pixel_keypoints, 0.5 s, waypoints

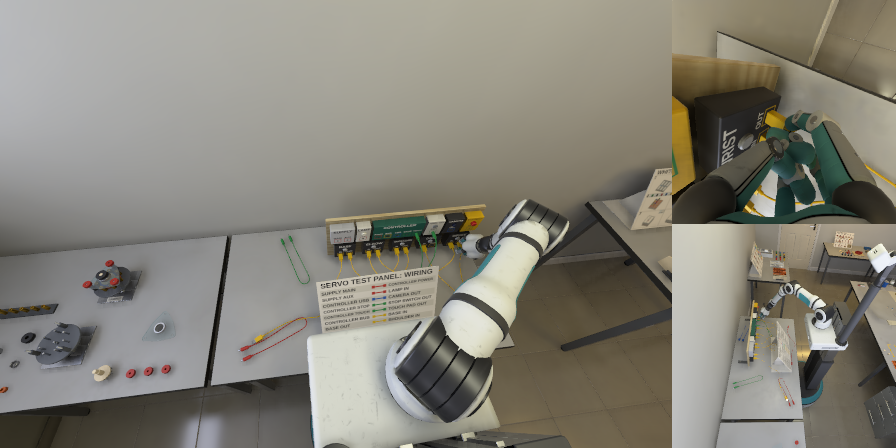R 560 102 1177, -5 11 99, -51 85 -12, 22, tips 0 33 86, 11 0 145, -6 -11 125, -4 11 145, 18 6 101. Base. Camera 1875, 0 -60 -80

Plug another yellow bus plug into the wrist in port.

R639528504626522504621538503t500495514i480503486m491491482r510481485l502501489
